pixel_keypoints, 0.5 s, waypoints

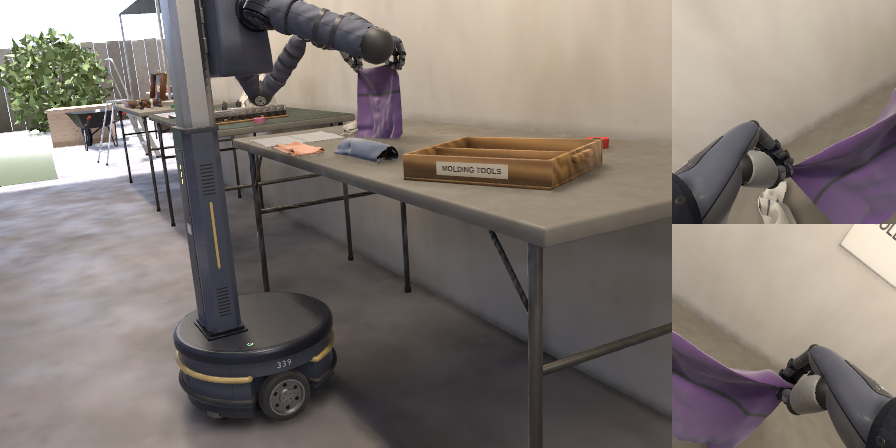R 189 -511 2098, 37 79 49, 78 -55 30, 0, tips 15 44 123, 22 57 126, 4 54 124, -12 50 122, -28 52 109. L 79 -557 2299, 46 83 31, -78 55 -30, 0, tips 13 -39 125, 20 -53 126, 4 -51 126, -12 -47 122, -28 -49 109. Base. Camera 1086, -8 -97 -25

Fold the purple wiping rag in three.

R559230515566284513571280514t501511496i499489496m499498499r500501500l500500500 L520235515530285513535281514t503478492i500513495m500506497r500499500 B500500500
